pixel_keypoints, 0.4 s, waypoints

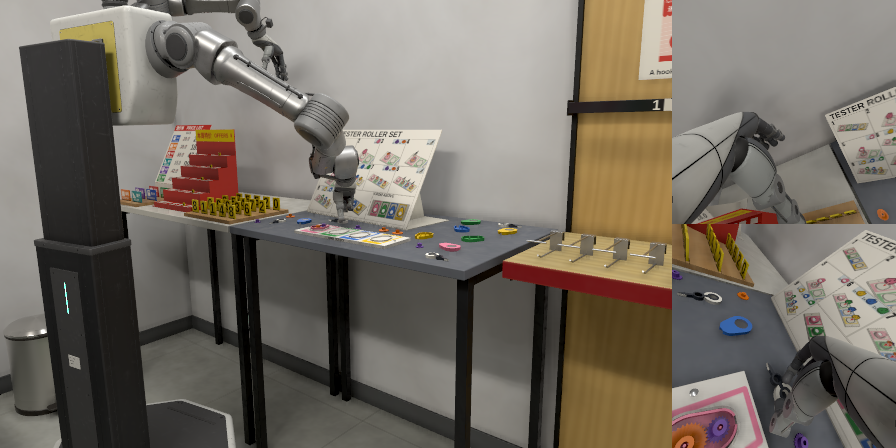R 16 -12 1740, 0 98 20, 5 -20 98, 14, tips 16 29 122, 18 69 124, 7 48 69, -11 46 62. L -222 -530 1933, 2 98 19, -51 18 -84, 104, tips 9 10 133, 25 -112 135, 7 -113 135, -11 -113 131. Base. Camera 1196, -3 -98 -19

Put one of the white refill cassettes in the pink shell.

R504427496504484500504482493t500505498i500495498m500500500r500500500 L436227500427277500448280500
